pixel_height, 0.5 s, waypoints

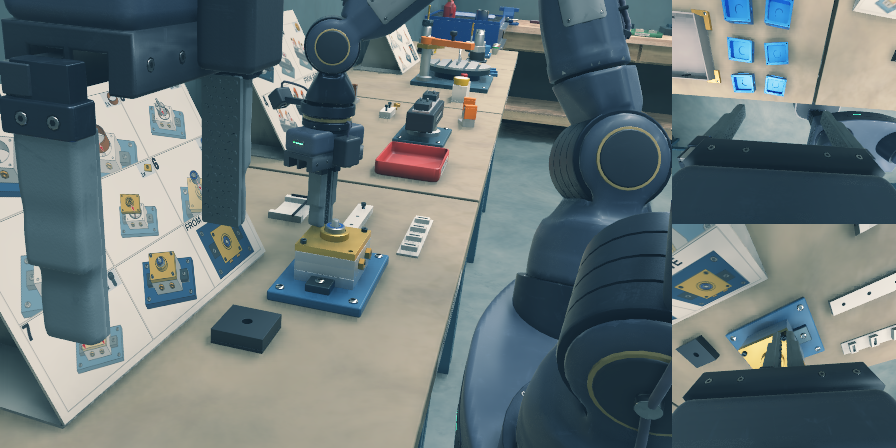R 2 326 860, 0 100 -4, 60 3 80, 7. L -65 119 268, 0 100 0, 28 0 96, 110. Base. Camera 402, 2 36 93, 100 -7 0

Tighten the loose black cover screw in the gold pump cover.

R318213077501625501493 L162242283500500500500 B500500500
